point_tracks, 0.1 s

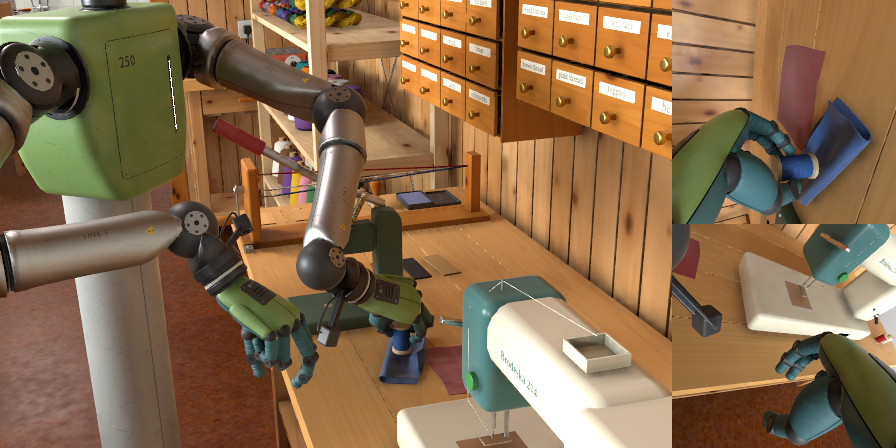R -75 195 1090, 5 94 33, 92 9 -39, 44, tips 15 17 124, 24 76 125, 6 76 125, -10 40 66, -21 39 59. L 108 177 1346, 15 52 84, -98 -2 18, 24, tips 15 -27 124, 24 -66 126, 6 -65 125, -10 -42 56, -22 -42 51. Camera 663, -4 -94 -33
0: (271.4, 287.1, 1.050)
1: (257.1, 366.4, 1.102)
2: (300.3, 374.0, 1.078)
3: (0.015, 0.017, 0.124)
4: (0.024, 0.076, 0.125)
5: (0.006, 0.076, 0.125)
6: (-0.010, 0.040, 0.066)
7: (-0.021, 0.039, 0.059)
10: (394.6, 298.7, 1.245)
11: (387.6, 330.4, 1.350)
12: (414.3, 331.5, 1.342)
13: (0.015, -0.027, 0.124)
14: (0.024, -0.066, 0.126)
15: (0.006, -0.065, 0.125)
16: (-0.010, -0.042, 0.056)
17: (-0.022, -0.042, 0.051)

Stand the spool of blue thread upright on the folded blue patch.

0: (271.5, 287.1, 1.050)
1: (257.1, 366.4, 1.102)
2: (300.4, 374.0, 1.078)
6: (-0.010, 0.041, 0.066)
7: (-0.021, 0.040, 0.059)
10: (394.6, 302.1, 1.247)
11: (392.1, 333.8, 1.351)
12: (409.7, 334.5, 1.346)
13: (0.017, -0.044, 0.119)
14: (0.022, -0.055, 0.123)
15: (0.006, -0.057, 0.122)
16: (-0.010, -0.043, 0.056)
17: (-0.021, -0.042, 0.051)
